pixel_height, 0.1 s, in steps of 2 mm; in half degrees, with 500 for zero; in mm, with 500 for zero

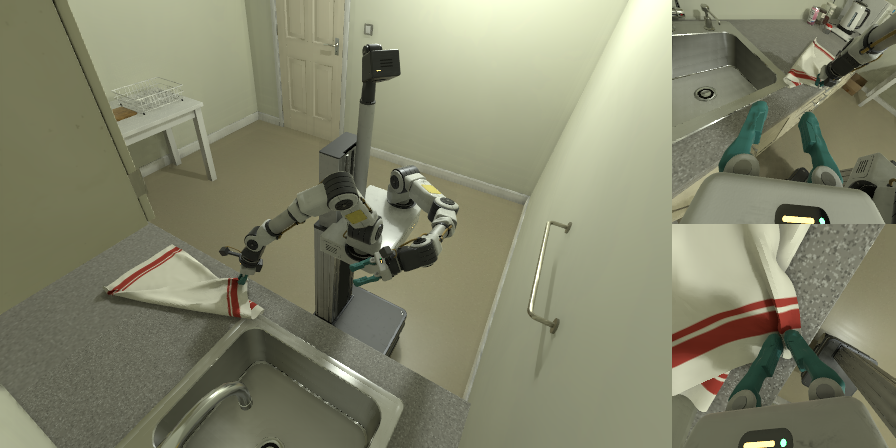R -291 911 757, -37 93 -7, -18 0 98, 3. L 82 724 627, -93 35 -13, -16 -4 99, 36. Camera 1837, 2 65 76, 100 -3 0

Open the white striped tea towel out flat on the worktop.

R240278465500499500503 L356274556
